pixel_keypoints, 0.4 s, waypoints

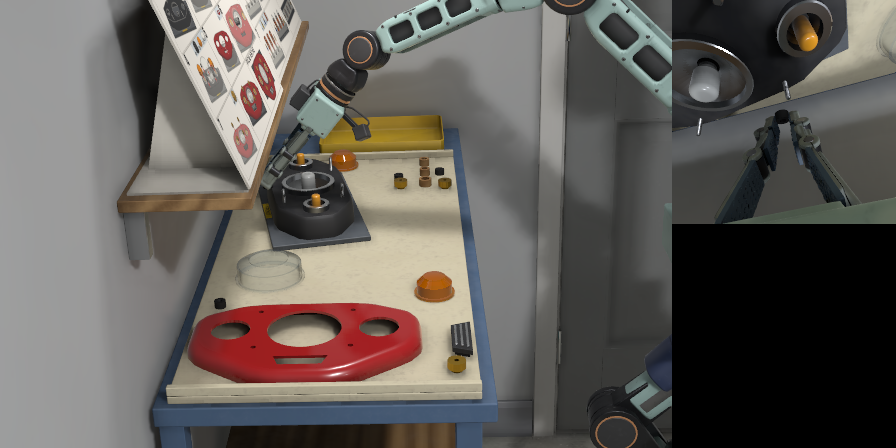R -115 -88 1968, -60 72 35, -6 40 -91, 16. Base. Camera 809, -5 -92 -40

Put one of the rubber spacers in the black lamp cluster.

R481309541443380538442387542
